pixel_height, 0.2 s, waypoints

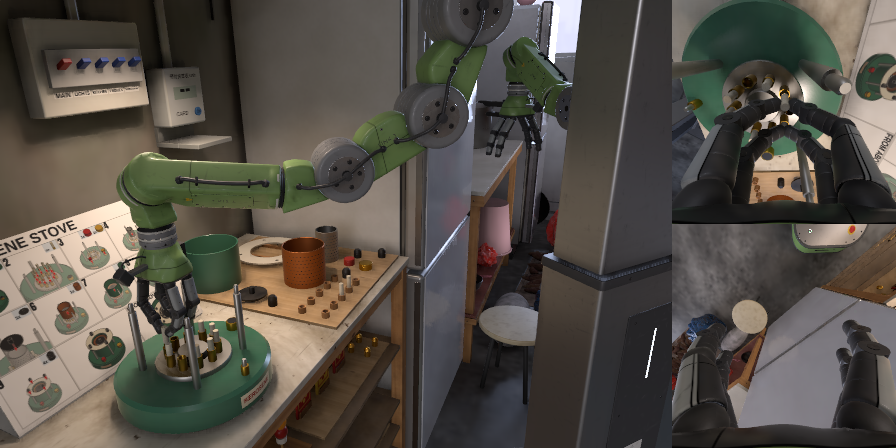R 499 271 1382, 0 100 0, -91 0 -41, 126, tips 18 -74 147, 18 74 147, -18 74 147, -18 -74 147. L -301 426 741, 0 100 0, -89 0 46, 5, tips 18 11 146, 18 -10 146, -18 -4 147, -18 7 146. Base. Camera 542, -1 33 95, 100 4 0

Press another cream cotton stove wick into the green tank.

R513148270500500500500 L173327105500500500495t500492497i500512494m500514493r500485493 B500500500
